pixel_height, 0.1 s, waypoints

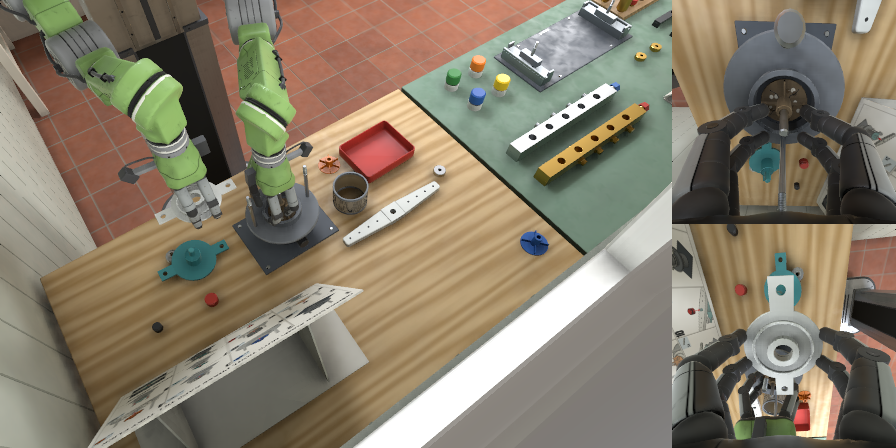R -259 704 483, 0 100 0, -53 0 85, 78, tips 19 -48 147, 18 46 147, -18 46 147, -18 -47 147. L -132 793 525, -7 100 -5, 58 0 -82, 33, tips 18 25 147, 18 -25 146, -18 -25 147, -18 25 147. Base. Camera 901, 0 85 52, 100 0 0

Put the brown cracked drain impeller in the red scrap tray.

R185213177500500500486t500505500i500485499m500486499r500516499 L272205107500500500475t500487500i500513500m500513500r500486500 B500499500
